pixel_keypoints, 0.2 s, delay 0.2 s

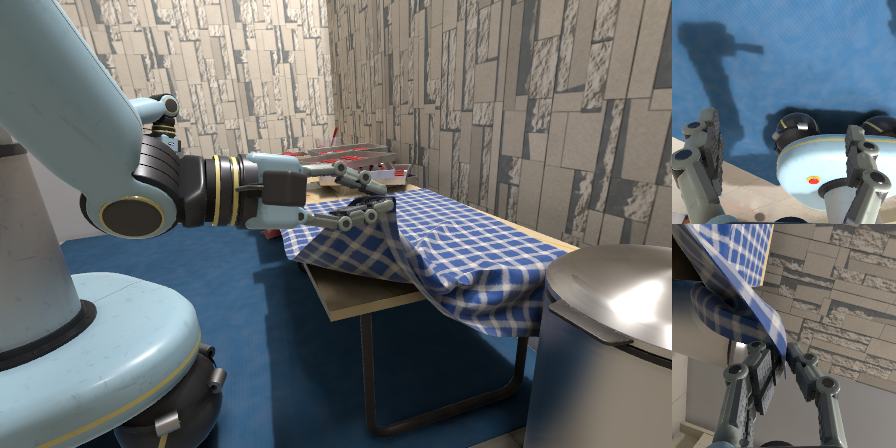R 45 -29 373, 91 1 42, 1 -100 -1, 2. L -516 -117 1016, -4 99 12, 88 10 -47, 104. Camera 582, -7 -94 -32

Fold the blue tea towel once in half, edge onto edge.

R454383621550406586548386598 L328380500
